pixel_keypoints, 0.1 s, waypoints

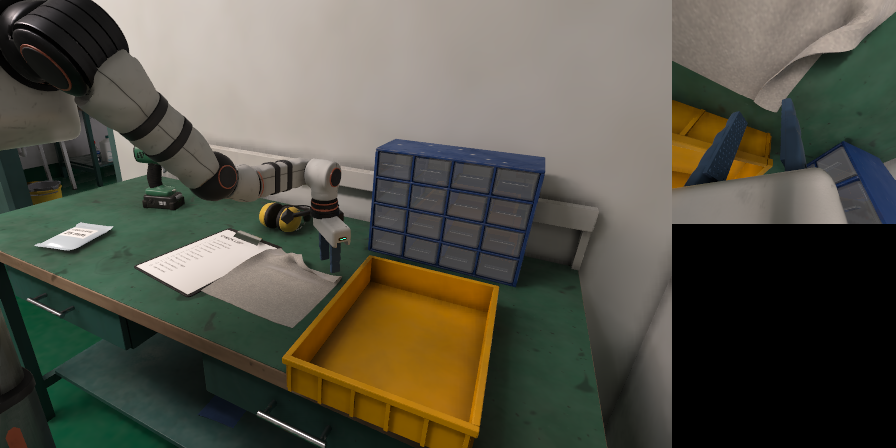R -26 79 958, 0 91 42, -40 -39 83, 54. Camera 1329, 4 -92 -39

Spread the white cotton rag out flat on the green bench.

R489486501495563502484542502
